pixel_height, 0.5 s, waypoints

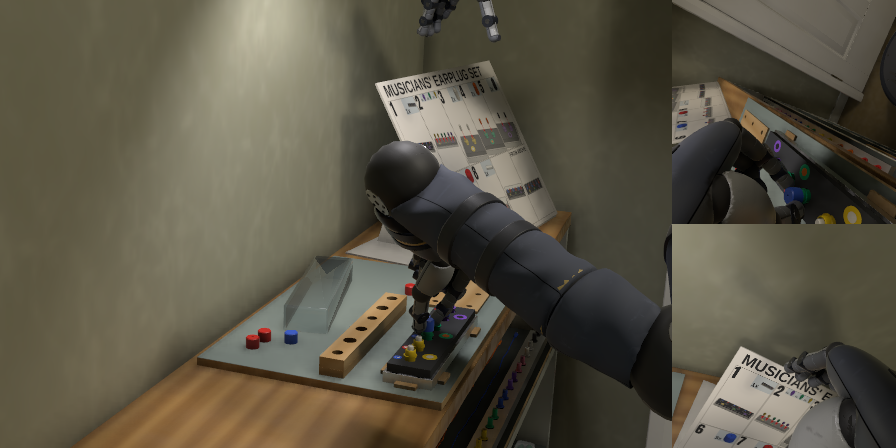R 174 102 1406, 0 100 0, -74 0 68, 96, tips 15 -12 123, 21 106 124, 4 106 125, -13 107 122, -28 104 102. L 115 389 1035, -20 94 28, -72 5 -69, 4, tips 15 -32 124, 16 -59 125, 7 -44 67, -10 -42 60, -21 -41 54. Camera 446, 1 27 96, 100 -3 0

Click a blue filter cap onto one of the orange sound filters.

R457030344 L429321051500500500496t501496499i501505499m500500500r500500499l500500500
